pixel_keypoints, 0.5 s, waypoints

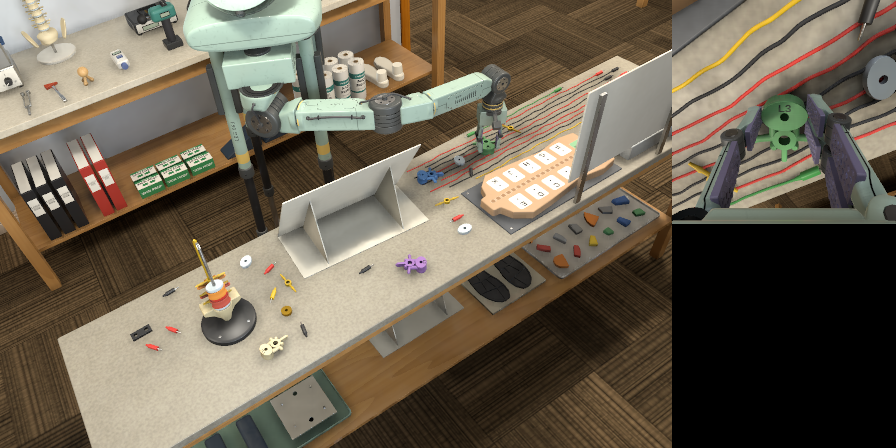R 503 -265 1929, 10 70 71, -99 9 6, 45. Base. Camera 2039, -11 -69 -71

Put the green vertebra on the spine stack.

R642317467648363469631367469
